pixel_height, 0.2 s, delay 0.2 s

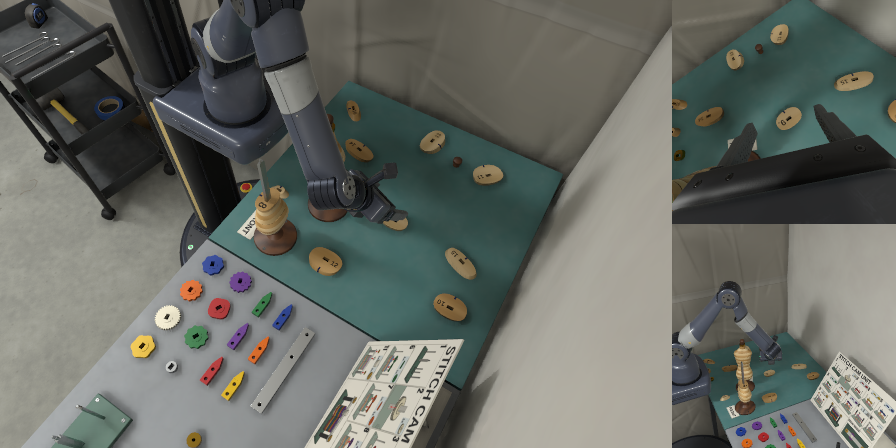R 118 850 587, 54 73 41, 60 0 -80, 84. Base. Camera 986, 1 85 53, 100 -1 0

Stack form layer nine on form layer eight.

R394210065503459497500 B500500500
